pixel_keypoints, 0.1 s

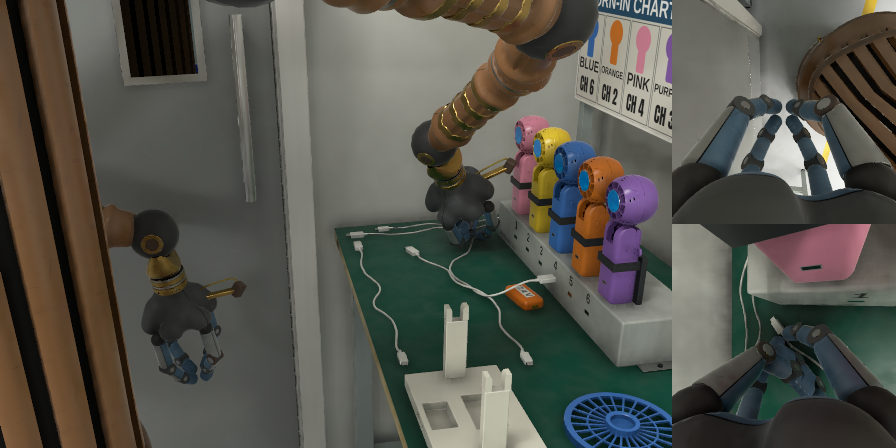R 285 17 1431, 40 56 72, -49 80 -35, 0, tips 0 35 115, 11 -1 178, 0 -7 139, -11 -1 178. L -250 263 1269, 16 87 46, 82 14 -56, 16, tips 0 18 179, 18 0 178, 0 -18 179, -17 0 178. Base. Camera 1386, -4 -92 -38

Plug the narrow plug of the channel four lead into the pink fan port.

R623460503641506503637518503t500499507i502501501m500494491r498502501 L345634500368717501356712499t500500500i500500500m500500500r500500500 B500500500
